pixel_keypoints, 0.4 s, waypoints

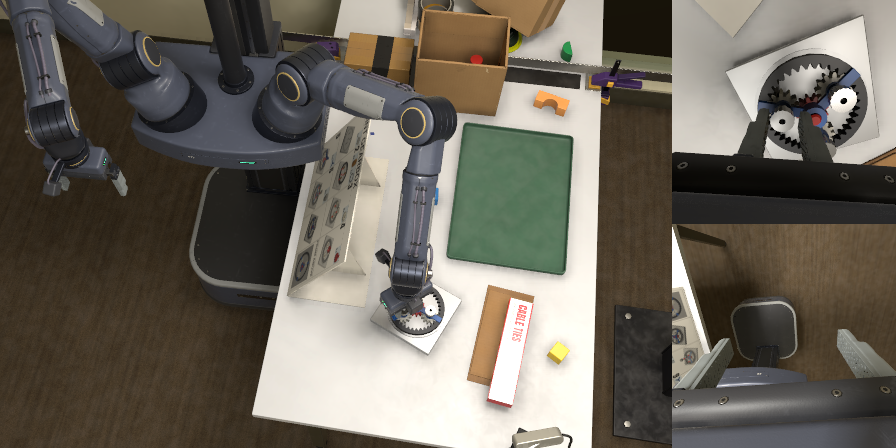R -485 -76 1570, 4 44 90, -99 -10 9, 110. L 159 196 1822, 4 45 89, 86 -47 20, 30. Base. Camera 1792, -4 -44 -90

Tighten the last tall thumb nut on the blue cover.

R238396500290447500228438500 L569595500576616500557632500 B500500500
